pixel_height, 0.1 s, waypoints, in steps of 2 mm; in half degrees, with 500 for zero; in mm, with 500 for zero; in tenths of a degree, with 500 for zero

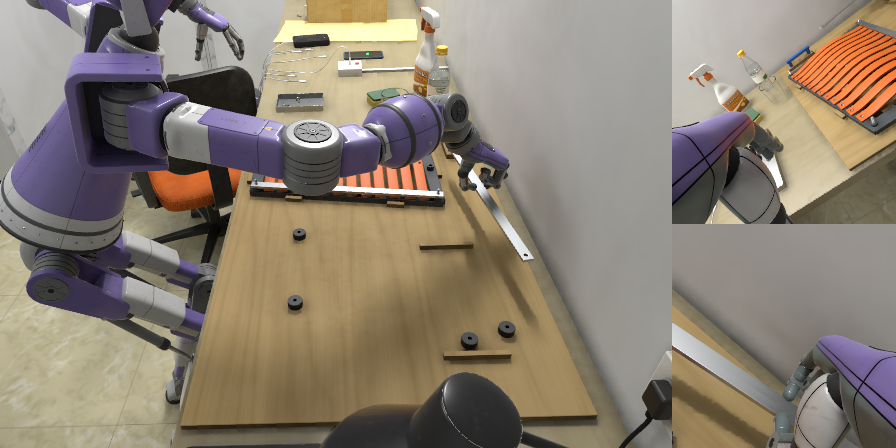R 285 611 901, 0 100 0, 99 0 15, 7, tips 18 31 107, 18 61 108, 6 45 63, -10 43 56. L -343 494 1433, 0 100 0, -100 0 -1, 96, tips 15 12 123, 21 -106 124, 4 -106 125, -13 -107 122. Base. Camera 1479, -2 61 79, 100 3 0

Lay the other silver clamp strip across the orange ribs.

R462183434500484501493t500508496i501492495m500500500r500500500 L218055492 B500500500
